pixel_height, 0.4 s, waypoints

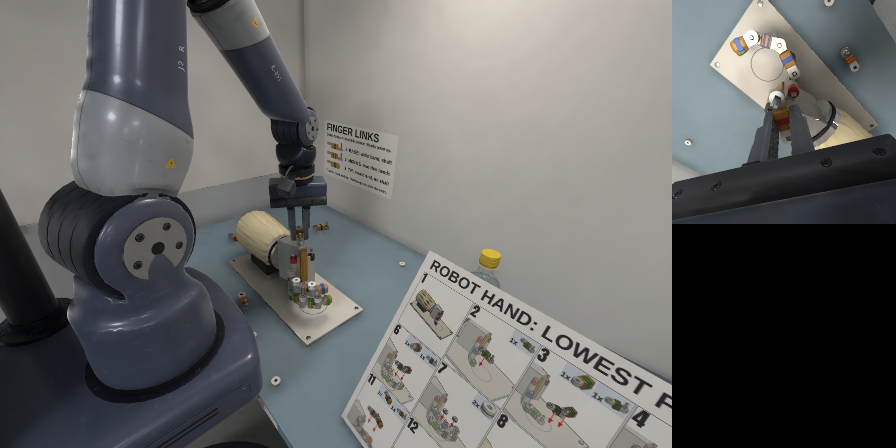R -69 320 573, 1 100 1, -98 1 -19, 15. Base. Camera 500, 1 46 89, 100 -3 0

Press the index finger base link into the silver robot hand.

R291248157499520501486 B500500500
